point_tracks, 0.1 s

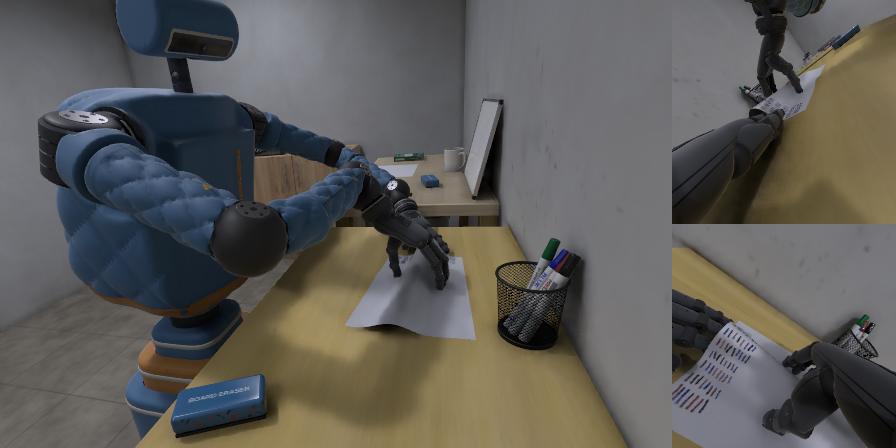R 153 98 717, 9 94 32, 91 6 -42, 74, tips 21 17 125, 29 106 123, 6 108 125, -18 107 121. L 203 94 901, 16 99 -4, -15 7 99, 28, tips 58 -103 74, 33 -143 97, 6 -153 102, -22 -144 97. Camera 1100, -9 -94 -32
0: (409.8, 215.1, 0.678)
1: (388.3, 269.0, 0.736)
2: (434.7, 274.5, 0.697)
3: (0.021, 0.017, 0.125)
4: (0.029, 0.106, 0.123)
5: (0.006, 0.108, 0.125)
6: (-0.018, 0.107, 0.121)
10: (407.6, 213.3, 0.906)
11: (411.9, 259.6, 0.925)
12: (419.0, 260.4, 0.877)
13: (0.058, -0.103, 0.074)
14: (0.033, -0.143, 0.097)
15: (0.006, -0.153, 0.102)
16: (-0.022, -0.144, 0.097)

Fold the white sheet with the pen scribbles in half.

0: (409.2, 219.4, 0.681)
1: (386.2, 272.5, 0.740)
2: (433.9, 278.9, 0.700)
3: (0.020, 0.012, 0.125)
4: (0.029, 0.106, 0.124)
5: (0.006, 0.104, 0.126)
10: (407.7, 213.2, 0.906)
11: (412.0, 259.6, 0.925)
12: (419.1, 260.3, 0.877)
14: (0.033, -0.143, 0.096)
16: (-0.022, -0.144, 0.098)
